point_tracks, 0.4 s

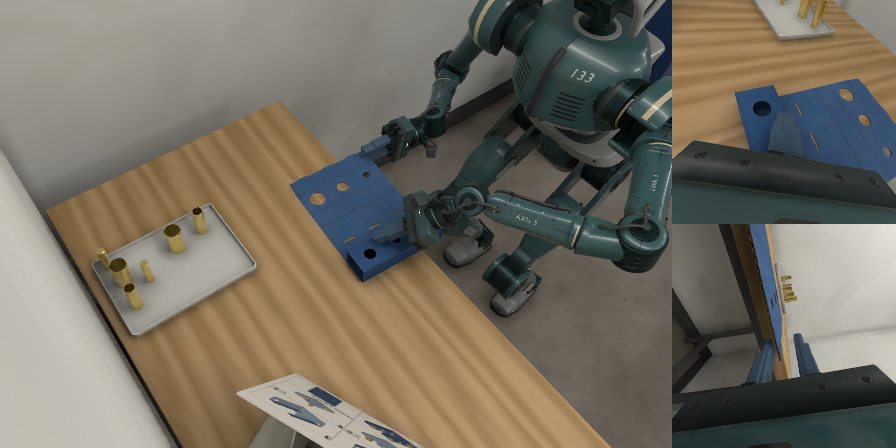R 72 -168 1454, -84 42 -35, 9 -53 -84, 28. L 92 26 1261, -82 36 44, -5 -82 57, 0. Base. Camera 1099, 4 -57 -82
0: (404.7, 134.9, 1.496)
1: (363.8, 159.3, 1.474)
2: (366.3, 146.8, 1.434)
10: (430.5, 214.7, 1.209)
11: (378.7, 231.6, 1.267)
12: (379.5, 239.5, 1.256)
base: (0.000, 0.000, 0.000)

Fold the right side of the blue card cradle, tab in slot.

0: (402.5, 135.5, 1.494)
1: (361.5, 160.2, 1.473)
2: (363.9, 147.7, 1.432)
10: (429.4, 218.0, 1.216)
11: (378.5, 235.1, 1.276)
12: (379.4, 243.2, 1.265)
